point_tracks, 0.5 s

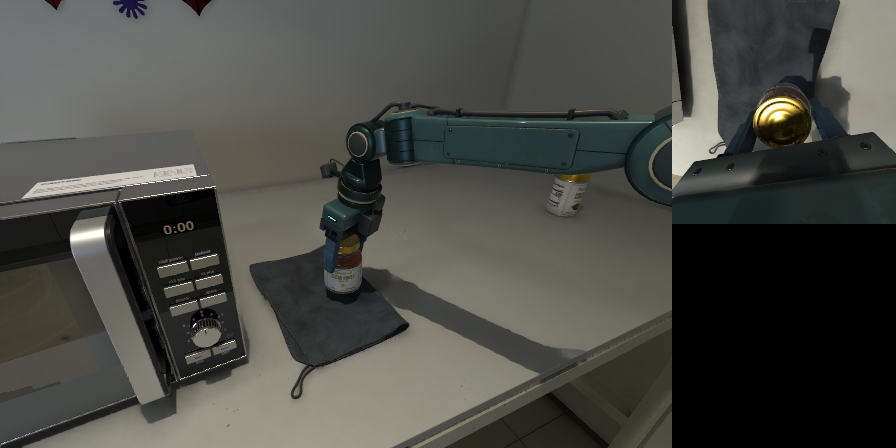R 15 58 577, -15 81 57, 66 -35 67, 69. Camera 406, 0 -89 -46
0: (355.6, 198.8, 0.509)
1: (326.7, 265.3, 0.548)
2: (357.8, 245.0, 0.607)

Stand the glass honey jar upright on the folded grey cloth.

0: (338.3, 198.7, 0.506)
1: (312.6, 264.6, 0.547)
2: (341.0, 246.1, 0.601)
